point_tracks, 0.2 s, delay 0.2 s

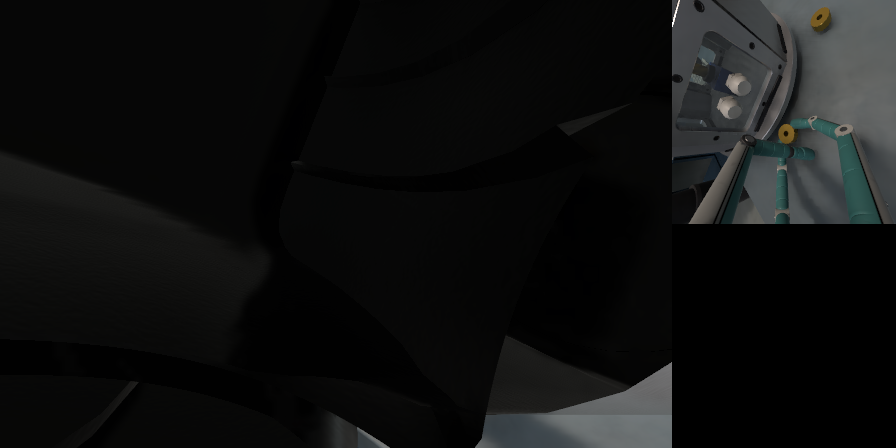R 99 180 502, -36 59 72, 51 77 -38, 40, tips 0 41 169, 18 8 200, -18 7 200. Base. Camera 328, -10 -96 -25
0: (439.8, 302.9, 0.415)
1: (385.0, 316.6, 0.513)
2: (406.6, 349.9, 0.490)
3: (0.000, 0.041, 0.169)
4: (0.018, 0.008, 0.200)
5: (-0.018, 0.007, 0.200)
base: (0.000, 0.000, 0.000)

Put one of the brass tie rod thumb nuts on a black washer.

0: (457.4, 309.1, 0.395)
1: (399.6, 326.4, 0.490)
2: (417.0, 352.6, 0.473)
4: (-0.002, 0.003, 0.193)
5: (0.002, 0.003, 0.194)
